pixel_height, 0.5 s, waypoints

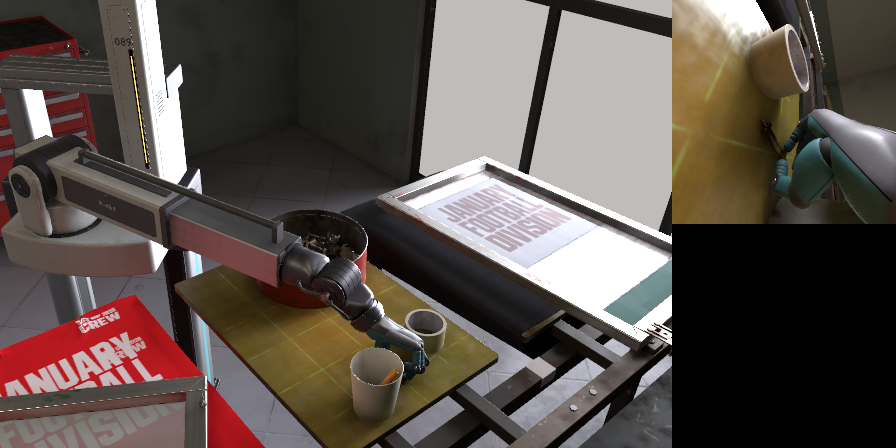R 144 897 864, 8 87 -49, 99 -1 15, 1, tips 17 33 104, 18 61 104, 7 36 87, -8 32 78, -18 32 70. Camera 896, 1 54 84, 100 -2 0

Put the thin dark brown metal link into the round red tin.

R402380008500500500499t501510495i502491495m500497492r500498493l502498492
